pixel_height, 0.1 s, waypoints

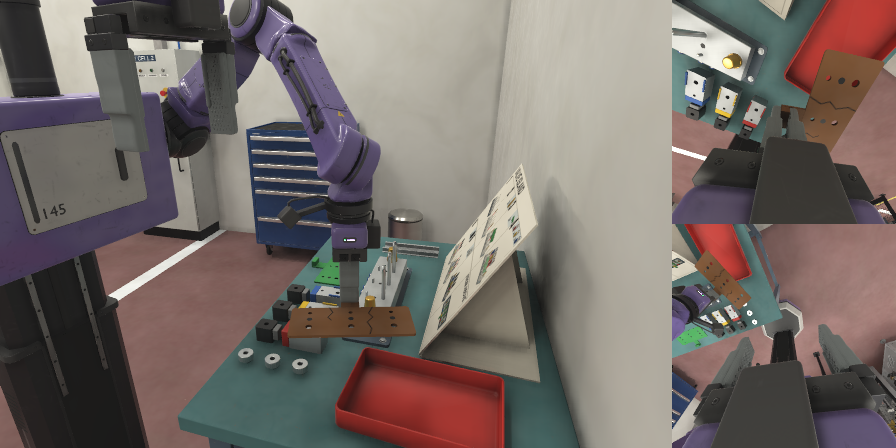R -138 43 369, 0 100 0, -47 0 -88, 94. L 15 321 557, 0 100 1, 0 1 -100, 11. Base. Camera 468, -1 35 94, 100 2 0

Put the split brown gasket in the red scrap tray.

R180126425 L369304139499531500489 B500500500
